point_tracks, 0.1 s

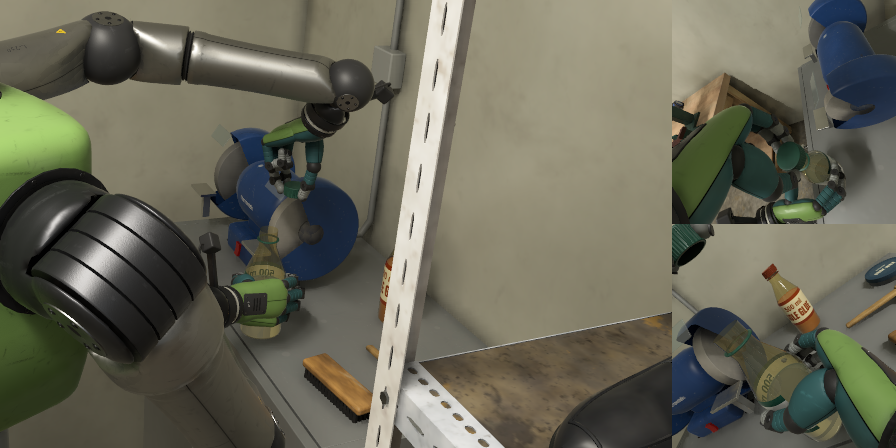R -117 93 1445, -7 -15 99, 99 8 8, 65, tips 16 5 124, 21 84 125, 5 86 125, -13 86 121, -28 83 109. L -67 -57 1368, -11 91 40, 71 35 -61, 27, tips 15 -25 124, 24 -69 126, 6 -66 125, -10 -43 56, -22 -41 51. Camera 762, 11 -91 -40
0: (263.8, 295.8, 1.326)
1: (239.2, 276.9, 1.441)
2: (290.2, 280.8, 1.448)
3: (0.016, 0.005, 0.124)
4: (0.021, 0.084, 0.125)
5: (0.005, 0.086, 0.125)
6: (-0.013, 0.086, 0.121)
7: (-0.028, 0.083, 0.109)
10: (299.3, 113.7, 1.320)
11: (302.4, 191.8, 1.354)
12: (282.3, 182.1, 1.382)
13: (0.015, -0.025, 0.124)
14: (0.024, -0.069, 0.126)
15: (0.006, -0.066, 0.125)
16: (-0.010, -0.043, 0.056)
17: (-0.022, -0.041, 0.051)

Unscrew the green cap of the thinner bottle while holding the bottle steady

0: (263.7, 295.8, 1.326)
1: (235.7, 276.7, 1.440)
2: (293.5, 281.0, 1.448)
3: (0.016, -0.002, 0.124)
4: (0.021, 0.092, 0.125)
5: (0.005, 0.094, 0.125)
6: (-0.013, 0.094, 0.121)
7: (-0.028, 0.093, 0.108)
10: (320.4, 114.9, 1.315)
11: (318.3, 192.0, 1.351)
12: (306.8, 184.8, 1.374)
13: (0.018, -0.045, 0.118)
14: (0.022, -0.056, 0.122)
15: (0.006, -0.060, 0.122)
16: (-0.010, -0.042, 0.056)
17: (-0.021, -0.041, 0.051)
